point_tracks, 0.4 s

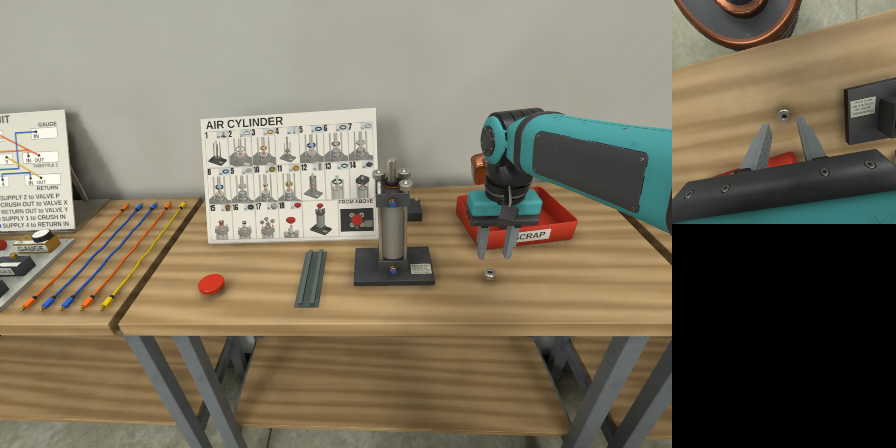R 297 51 718, 8 83 55, -99 3 11, 36. Base. Camera 539, -9 -83 -56
0: (503.5, 194.6, 0.652)
1: (508.9, 250.0, 0.715)
2: (478.0, 250.6, 0.721)
base: (0.000, 0.000, 0.000)

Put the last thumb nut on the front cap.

0: (501.9, 205.3, 0.664)
1: (507.3, 258.8, 0.727)
2: (476.9, 259.3, 0.733)
